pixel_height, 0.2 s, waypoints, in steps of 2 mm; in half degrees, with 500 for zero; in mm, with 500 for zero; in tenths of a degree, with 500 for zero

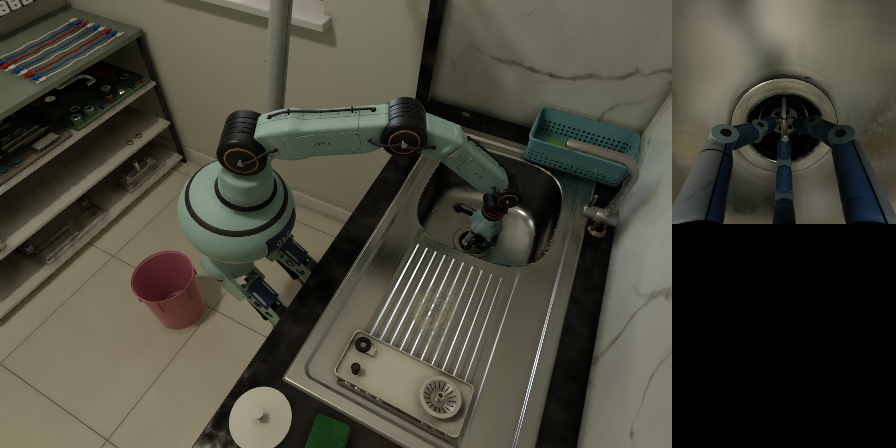R 413 1070 815, -7 99 8, 85 2 53, 20, tips 0 -19 147, 17 10 146, -14 8 146. Base. Camera 1714, -1 77 64, 100 1 0

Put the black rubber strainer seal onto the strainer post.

R473241324500500500504t500500500i500500500m495503502 B500500500
